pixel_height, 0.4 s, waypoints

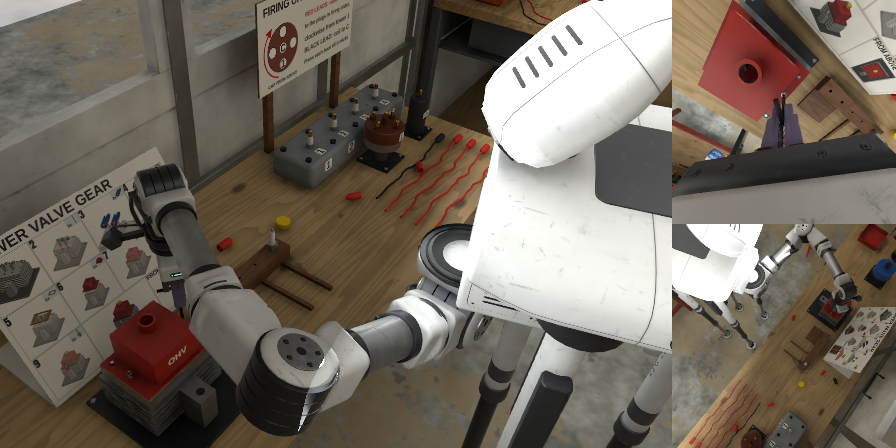R -220 760 697, 0 100 0, -33 0 95, 4. Base. Camera 957, 3 64 76, 100 -5 0

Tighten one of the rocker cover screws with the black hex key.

R179298192500500500496 B500500500
